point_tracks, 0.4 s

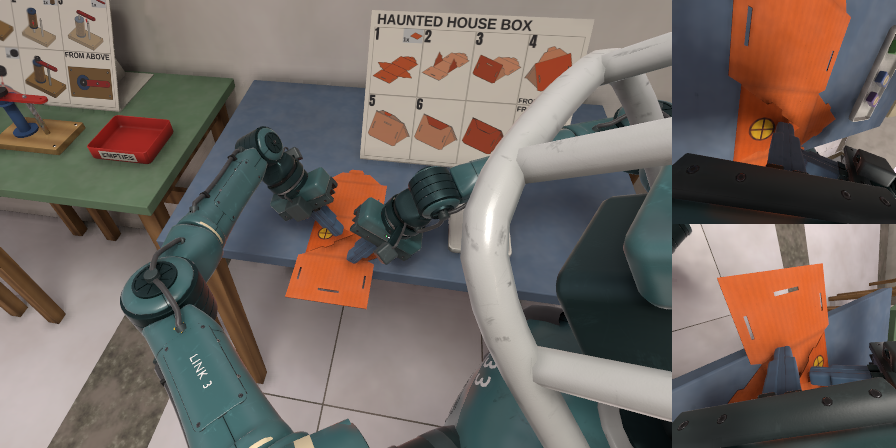R 34 55 769, -52 48 70, -83 -47 -29, 0. L 0 7 805, 59 61 52, 78 -29 -55, 0. Base. Camera 627, -3 -67 -74
0: (395.4, 221.3, 0.685)
1: (358.4, 256.5, 0.772)
2: (349.2, 251.5, 0.766)
10: (293.5, 184.8, 0.742)
11: (339.0, 225.5, 0.800)
12: (330.7, 228.5, 0.811)
base: (0.000, 0.000, 0.000)

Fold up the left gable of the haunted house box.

0: (394.6, 222.7, 0.688)
1: (358.1, 257.8, 0.775)
2: (348.9, 252.9, 0.769)
10: (280.8, 170.8, 0.723)
11: (328.4, 213.6, 0.780)
12: (319.8, 216.9, 0.791)
